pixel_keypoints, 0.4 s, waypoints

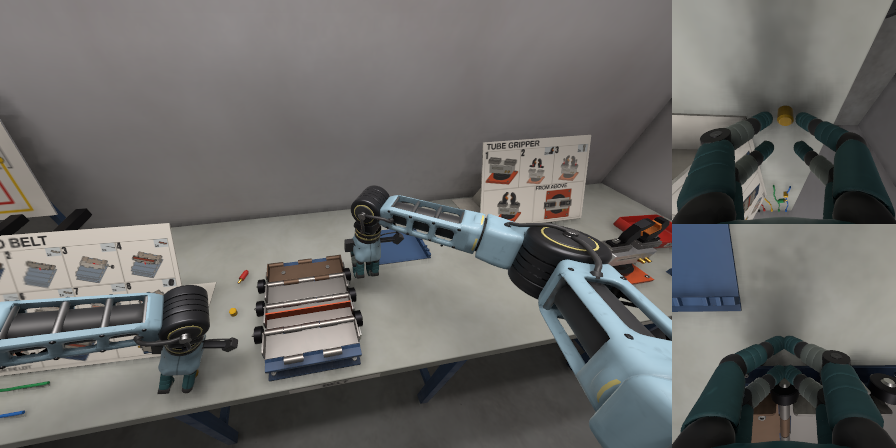R 73 127 653, 0 75 66, 16 65 -74, 0, tips 19 -5 130, 19 6 131, -19 6 130, -19 -5 131. L -319 304 504, -37 74 56, 17 65 -74, 23, tips 18 20 131, 19 -20 131, -19 -19 131, -19 19 131. Base. Camera 588, 0 -75 -66

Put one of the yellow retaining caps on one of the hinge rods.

R529522501525564500527573500t500507497i500488494m500488494r500513493 L348679503344730510349705496t500496500i500505500m500504500r500495500 B500500500
